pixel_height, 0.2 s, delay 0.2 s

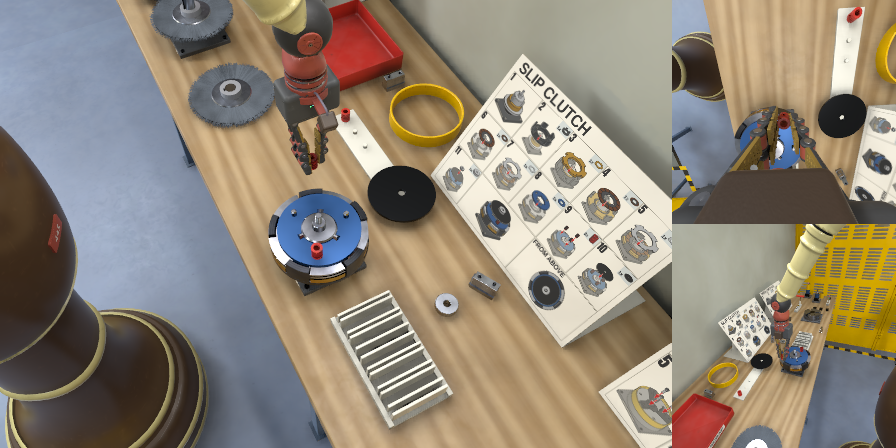R -47 792 647, 0 100 0, 89 0 45, 18. Base. Camera 962, 0 84 54, 100 0 0

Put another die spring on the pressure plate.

R295185159499500500495 B500500500
